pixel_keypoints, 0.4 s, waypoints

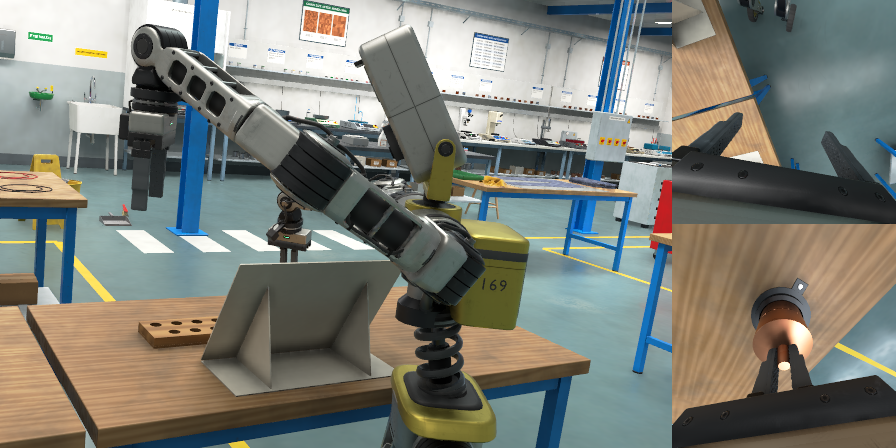R -132 126 2075, -6 93 37, -95 -16 25, 16. L -272 -42 1080, -12 98 18, 5 19 -98, 110. Base. Camera 637, 12 -98 -18

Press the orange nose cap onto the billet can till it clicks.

R452513501454573502447571500 L319332499 B500500500
